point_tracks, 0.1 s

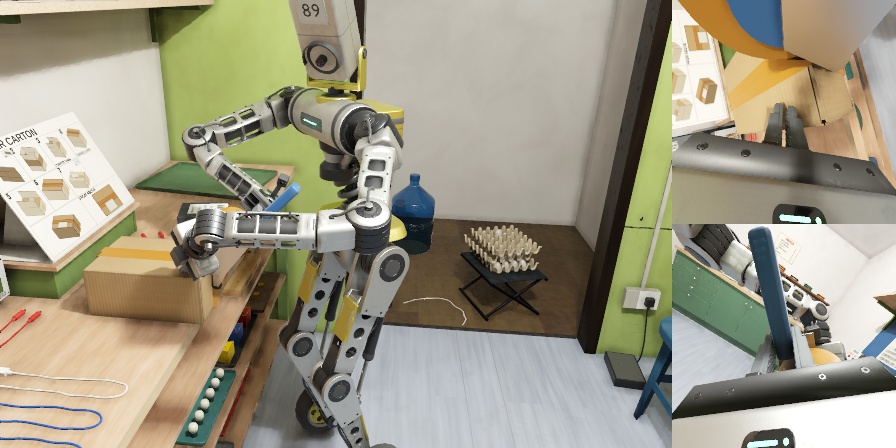R -160 -9 1213, 8 20 -98, -69 -70 -20, 22. L -328 89 1197, -47 39 79, 47 87 -15, 6. Base. Camera 675, 1 -92 -38
0: (263.6, 209.1, 1.330)
1: (268.1, 225.8, 1.218)
2: (254.3, 212.2, 1.209)
10: (197.4, 244.4, 1.102)
11: (184.6, 269.9, 1.195)
12: (179.2, 259.0, 1.199)
base: (0.000, 0.000, 0.000)

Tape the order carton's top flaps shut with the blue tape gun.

0: (259.5, 207.3, 1.329)
1: (259.3, 219.6, 1.213)
2: (252.4, 213.3, 1.209)
10: (197.2, 246.5, 1.105)
11: (185.0, 272.6, 1.198)
12: (179.2, 260.9, 1.202)
